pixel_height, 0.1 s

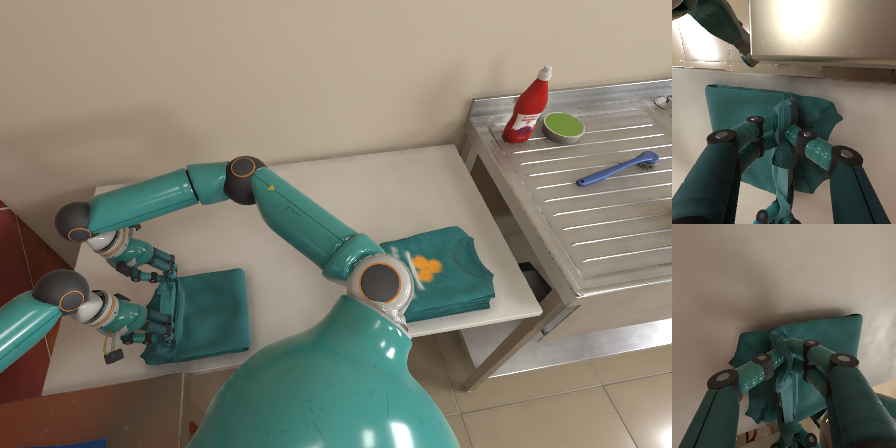R -382 770 429, 29 95 6, 94 -30 17, 0, tips 0 -8 143, 12 9 146, -12 9 146. L -354 770 290, 30 95 5, -94 30 -17, 2, tips 0 9 143, 12 -10 145, -12 -10 145. Base. Camera 842, 0 80 60, 100 0 0

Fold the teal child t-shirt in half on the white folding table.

R164272089499500501499t500509496i500492497m500492497 L160333089500500501498t500493497i500507497m500508497 B500500500
